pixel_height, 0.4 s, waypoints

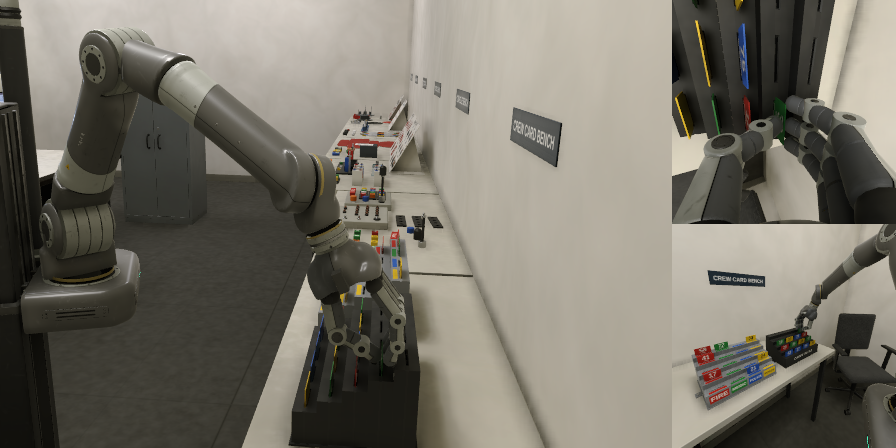R 78 416 845, 44 90 -4, 89 -44 -6, 1, tips 0 -14 177, 30 10 179, 0 10 179, -30 11 179. Base. Camera 567, 1 26 97, 100 -2 0

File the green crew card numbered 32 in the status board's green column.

R382330175502500524499t500511495i500496498m500494497r500495498 B500500500
